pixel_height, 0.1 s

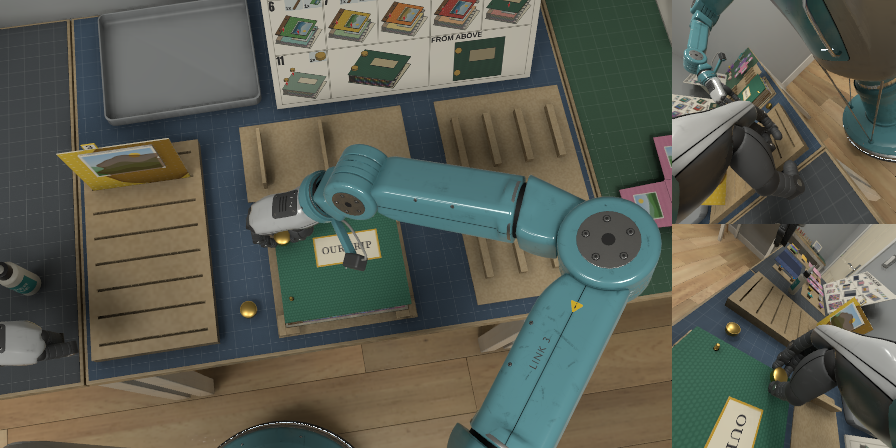R -77 923 268, 0 100 0, -100 0 5, 14, tips 15 31 124, 24 61 125, 6 60 125. L -386 886 93, 0 100 0, -99 0 -15, 23, tips 16 -20 106, 17 -73 107, 6 -44 74. Base. Camera 979, 0 95 30, 100 0 0

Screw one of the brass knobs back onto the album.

R282237055499531500486t503523492i497488496m500489495 L041355094500500500501t500500500i500500500m500500500 B500500500
